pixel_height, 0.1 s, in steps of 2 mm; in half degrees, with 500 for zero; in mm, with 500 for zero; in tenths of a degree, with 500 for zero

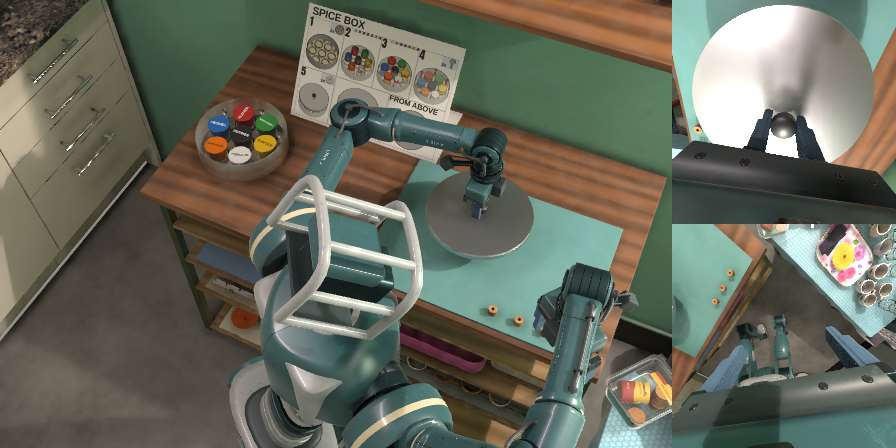R 329 1216 594, 0 100 0, 43 0 -90, 110. L 265 1430 1057, 1 100 0, 49 -1 87, 32. Base. Camera 2348, -3 81 58, 100 4 0

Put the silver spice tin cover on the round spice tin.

R559349566 L461200459500500501468
